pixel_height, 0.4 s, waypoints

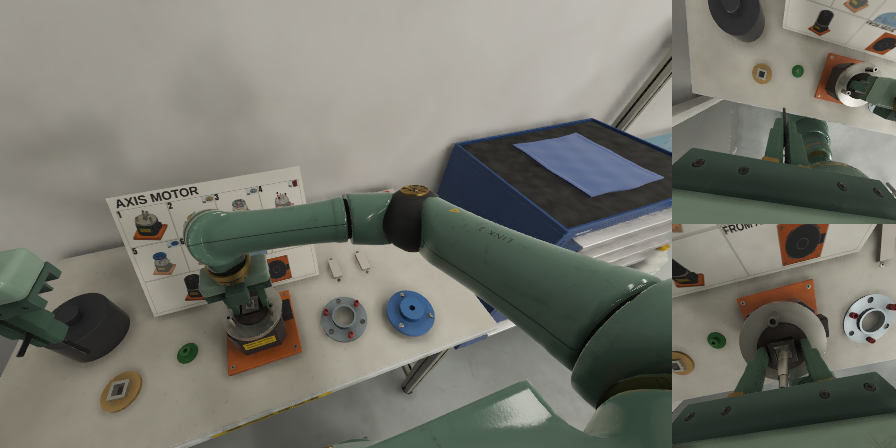R -175 496 254, 1 100 0, 95 -1 31, 46. L -347 317 124, 0 100 1, 95 0 31, 4. Base. Camera 629, 0 72 70, 100 0 0

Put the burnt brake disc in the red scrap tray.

R249302131500500501460 L046332311500500500496 B500500500
